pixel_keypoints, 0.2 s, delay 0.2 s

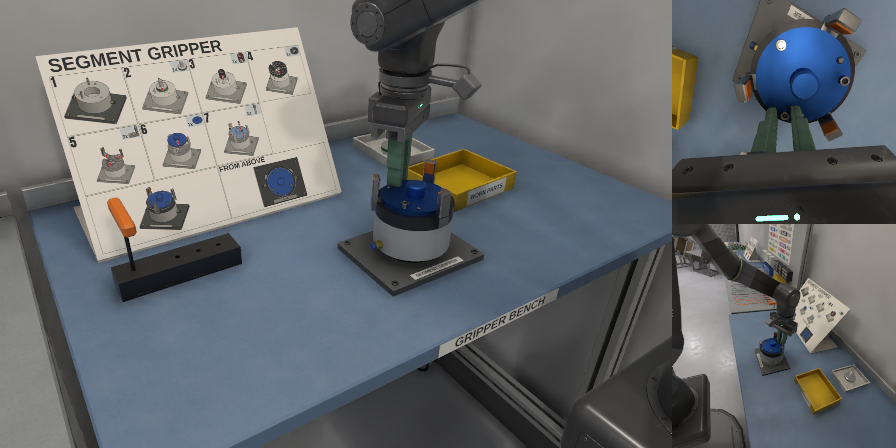R 90 -72 796, -1 86 51, -43 46 -78, 15. Base. Camera 459, 1 -86 -51

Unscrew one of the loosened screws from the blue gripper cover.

R567304499562421492558428507 B500500500
